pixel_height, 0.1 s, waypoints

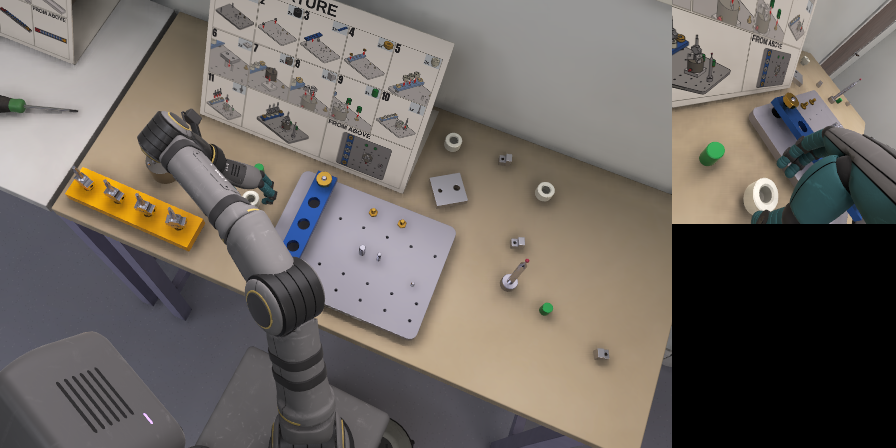R -145 1077 495, 0 100 1, 99 0 -17, 46, tips 13 10 104, 18 69 105, 4 68 106. Base. Camera 1126, 1 93 38, 100 -1 0

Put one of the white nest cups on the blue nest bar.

R249194037500499500501t499500500i501500500m500500500 B500500500
